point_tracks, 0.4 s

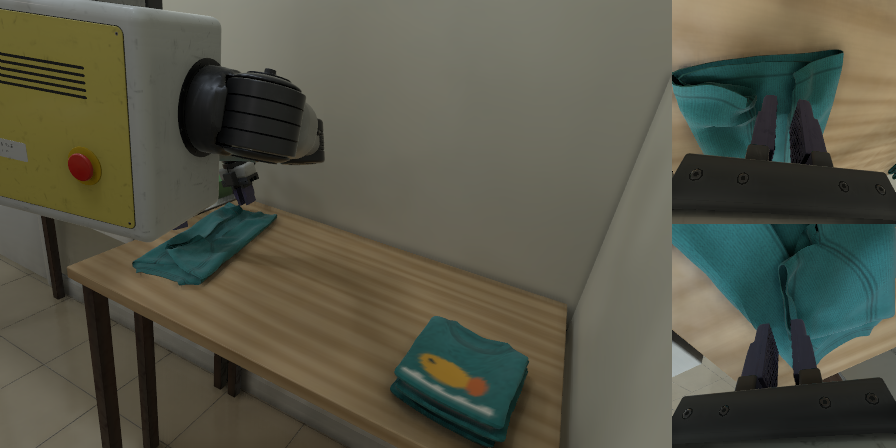R -385 -2 1063, 7 97 23, 80 8 -59, 16. L -261 -72 1284, 24 92 32, 88 -6 -48, 16. Base. Camera 533, 12 -91 -40
0: (167.7, 172.7, 1.036)
1: (171.0, 221.7, 1.074)
2: (179.8, 222.9, 1.052)
10: (232.6, 158.7, 1.246)
11: (250.3, 197.8, 1.275)
12: (240.6, 198.9, 1.293)
base: (0.000, 0.000, 0.000)

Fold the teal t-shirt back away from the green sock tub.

0: (171.3, 163.9, 1.020)
1: (172.0, 212.9, 1.063)
2: (181.8, 215.0, 1.044)
10: (235.1, 150.9, 1.235)
11: (249.7, 191.5, 1.268)
12: (240.1, 191.5, 1.286)
